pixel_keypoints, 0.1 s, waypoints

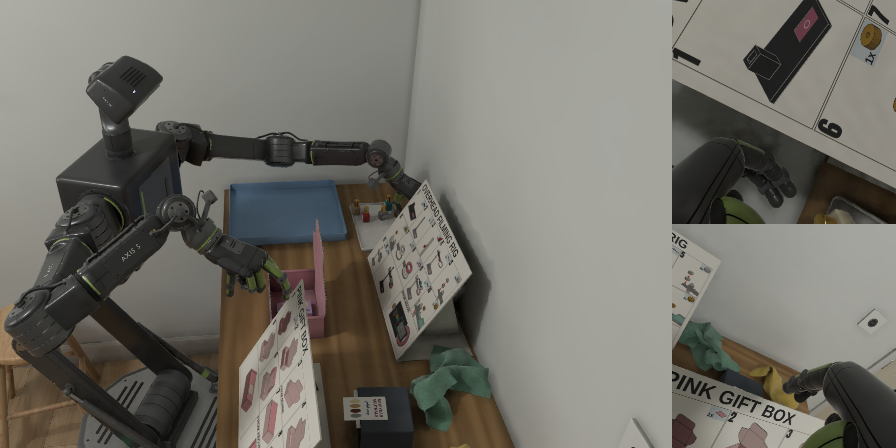R -153 132 1249, 18 84 51, 96 -4 -27, 96, tips 15 -12 123, 23 106 124, 6 106 125, -10 40 66, -21 39 60. L 220 -23 1908, 4 73 69, -92 -24 30, 36, tips 15 -21 124, 24 -72 125, 6 -72 125, -9 -40 66, -22 -39 59. Base. Camera 1142, 3 -83 -56

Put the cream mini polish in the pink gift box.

R406523500394599500449598500t500500500i499500500m499500500r500500500l500500500 L574442500562485500583492499t500500500i500500500m500500500r499500500l500500500 B500501500
